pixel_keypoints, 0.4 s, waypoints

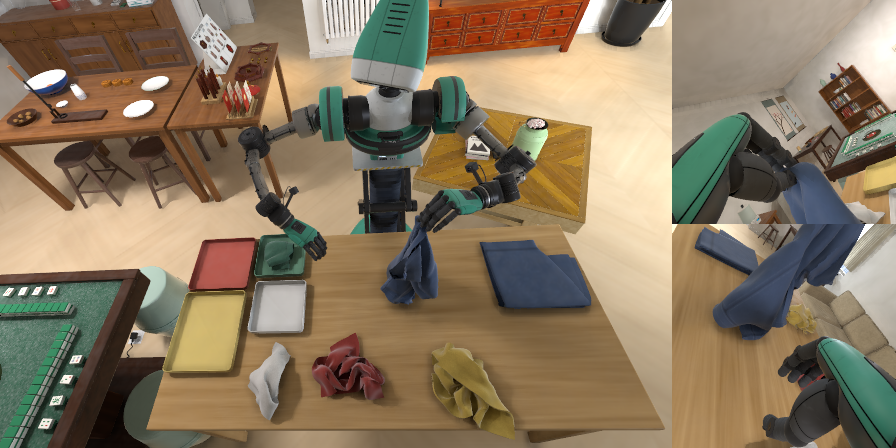R -71 83 1106, 24 66 71, 83 24 -50, 48, tips 15 15 124, 21 78 126, 4 79 125, -12 79 121, -28 80 110. L 223 -9 820, -69 63 37, 64 28 71, 0, tips 14 -38 125, 21 -52 126, 4 -51 126, -13 -47 122, -27 -49 110. Base. Camera 1108, -9 -61 -79

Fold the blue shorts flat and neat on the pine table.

R468500500472532498485538503t500499500m500500500r500501500l500500500 L623481498589531502586528502t506462480i498523489m501511494r500500500l500500500 B500500500
